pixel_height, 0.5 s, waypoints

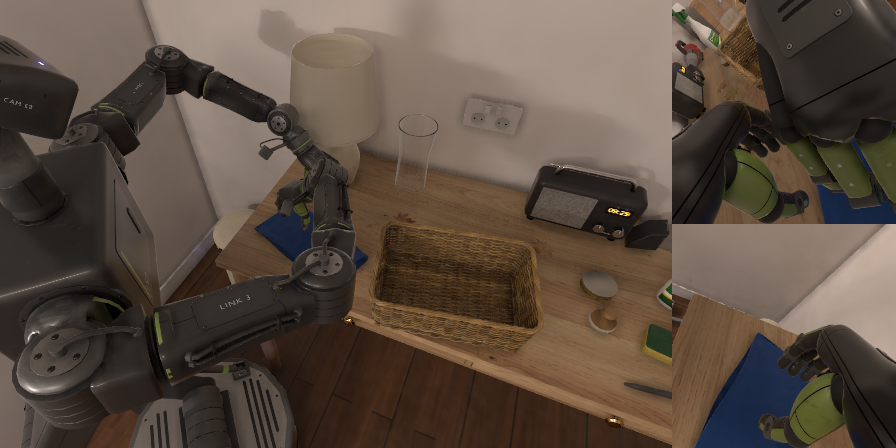R -122 727 693, -4 100 4, -73 -5 68, 52, tips 15 13 124, 21 80 125, 4 80 125, -13 81 122, -28 83 109. L -51 726 766, 4 100 -4, -85 5 53, 52, tips 15 -13 125, 21 -80 125, 4 -80 126, -12 -81 122, -28 -83 109. Camera 863, -2 73 68, 100 3 0

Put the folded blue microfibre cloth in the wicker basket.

R296241049500500500501t500499500i500500500l500500500 L324220049500502500501t500500500i500500500r500500500l500500500
